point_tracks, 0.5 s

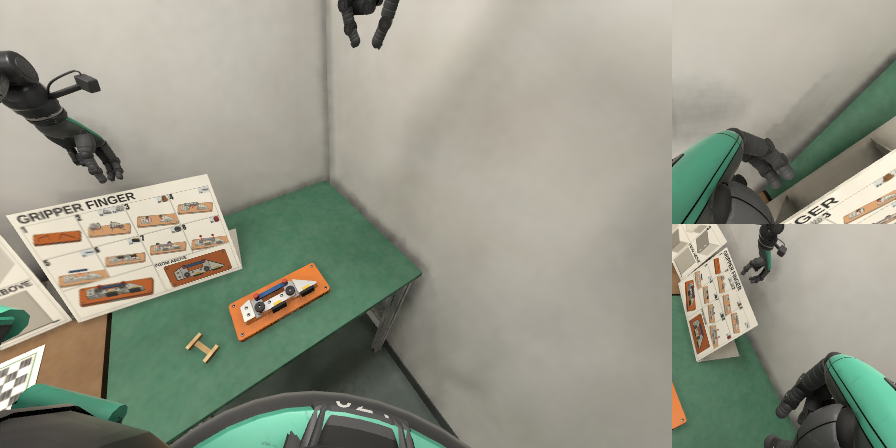R 43 -266 316, 0 70 71, -91 -30 30, 8, tips 15 31 125, 15 63 125, 6 43 74, -10 40 66, -21 39 59. L -556 -117 547, 18 91 37, 35 29 -89, 42, tips 15 -19 124, 24 -75 125, 6 -75 125, -10 -40 66, -22 -39 60. Base. Camera 611, 0 -70 -71
0: (376.6, -116.8, 0.231)
1: (374.9, 35.2, 0.312)
2: (356.4, 34.2, 0.321)
3: (0.015, 0.031, 0.125)
4: (0.015, 0.063, 0.125)
5: (0.006, 0.043, 0.074)
6: (-0.010, 0.040, 0.066)
7: (-0.021, 0.039, 0.059)
10: (77.5, 121.9, 0.503)
11: (99.7, 176.2, 0.519)
12: (113.6, 173.8, 0.574)
13: (0.015, -0.019, 0.124)
14: (0.024, -0.075, 0.125)
15: (0.006, -0.075, 0.125)
16: (-0.010, -0.040, 0.066)
17: (-0.022, -0.039, 0.060)
base: (0.000, 0.000, 0.000)

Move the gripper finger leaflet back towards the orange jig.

0: (376.9, -116.9, 0.231)
1: (374.9, 35.1, 0.313)
2: (356.7, 34.1, 0.321)
6: (-0.010, 0.041, 0.065)
10: (89.4, 144.6, 0.522)
11: (111.6, 195.8, 0.543)
12: (122.0, 192.4, 0.588)
13: (0.015, -0.025, 0.124)
14: (0.024, -0.070, 0.125)
15: (0.006, -0.071, 0.125)
16: (-0.009, -0.041, 0.066)
17: (-0.021, -0.039, 0.060)
base: (0.000, 0.000, 0.001)
